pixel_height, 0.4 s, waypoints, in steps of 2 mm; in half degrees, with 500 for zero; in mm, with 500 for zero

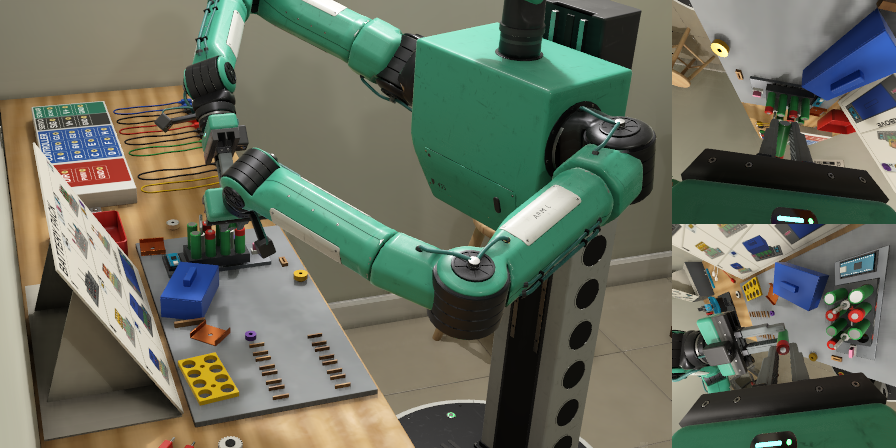R -156 749 1538, 22 71 -67, -21 71 67, 17. L -149 785 1492, -22 71 67, -95 0 -31, 17. Camera 1767, 1 46 89, 100 -3 0

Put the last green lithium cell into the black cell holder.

R229191509500500500483 L230222491500500500515
